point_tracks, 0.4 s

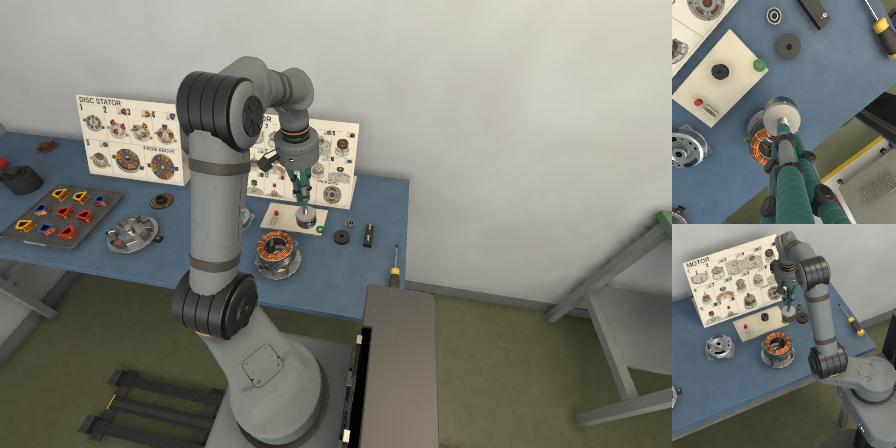R -88 -69 825, 1 65 76, 98 14 -13, 9. Base. Camera 815, 0 -65 -76
0: (298.5, 162.5, 0.734)
1: (297.8, 197.1, 0.827)
2: (307.9, 198.4, 0.823)
base: (0.000, 0.000, 0.000)

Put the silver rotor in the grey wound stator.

0: (272.0, 144.1, 0.661)
1: (276.2, 184.5, 0.754)
2: (283.9, 185.4, 0.751)
